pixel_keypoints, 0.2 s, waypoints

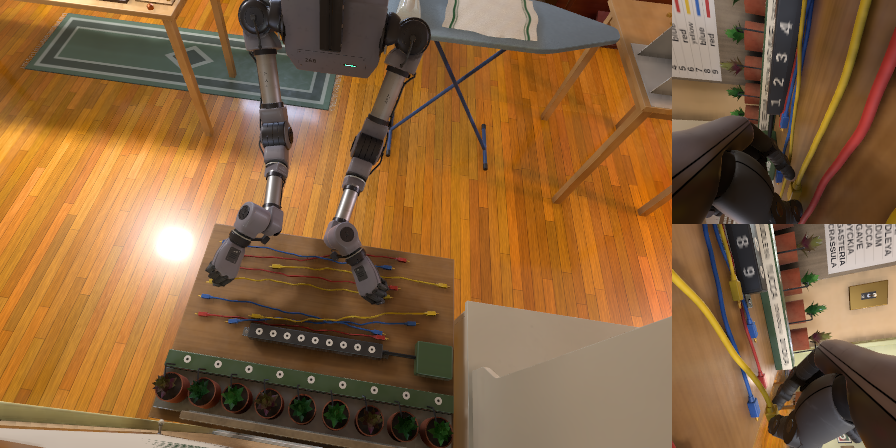R -356 162 1155, -71 50 50, 7 75 -66, 0, tips 15 36 124, 21 56 125, 5 45 63, -12 43 56, -28 40 51. L 141 214 1192, 70 47 54, 4 -78 62, 10, tips 15 -29 124, 22 -64 126, 5 -44 74, -11 -40 66, -27 -37 60. Base. Camera 1158, 3 -48 -87

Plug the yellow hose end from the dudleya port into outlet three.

R402553500t506523491i498478489m500500500r500500500l500500500 L519580501545599498545608503t500496500i499505500m500500500r500500500l500500500
